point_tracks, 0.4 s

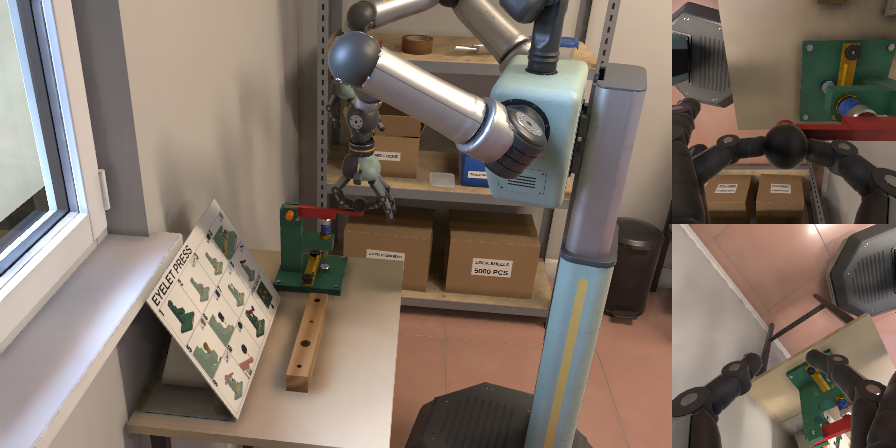R 29 -271 1872, -1 88 47, 79 29 -53, 39, tips 0 -29 145, 23 102 129, 0 27 147, -23 102 129. L 59 -38 1660, -1 88 47, -98 -11 18, 27, tips 0 24 128, 23 -79 145, 0 -20 130, -23 -78 145. Base. Camera 944, 1 -88 -47
0: (346.2, 82.2, 1.816)
1: (336.9, 122.5, 1.888)
2: (353.9, 127.2, 1.856)
3: (0.000, -0.029, 0.145)
4: (0.023, 0.102, 0.129)
5: (0.000, 0.027, 0.147)
6: (-0.023, 0.102, 0.129)
10: (360.3, 162.0, 1.604)
11: (349.6, 206.3, 1.665)
12: (368.4, 208.3, 1.656)
13: (0.000, 0.024, 0.128)
14: (0.023, -0.079, 0.145)
15: (0.000, -0.020, 0.130)
16: (-0.023, -0.078, 0.145)
base: (0.000, 0.000, 0.000)

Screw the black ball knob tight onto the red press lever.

0: (346.3, 82.1, 1.816)
1: (336.9, 122.5, 1.887)
2: (353.9, 127.1, 1.856)
5: (0.000, 0.028, 0.146)
6: (-0.023, 0.103, 0.129)
10: (360.3, 162.0, 1.604)
11: (348.9, 206.2, 1.665)
12: (369.1, 208.3, 1.656)
13: (0.000, 0.026, 0.128)
15: (0.000, -0.022, 0.130)
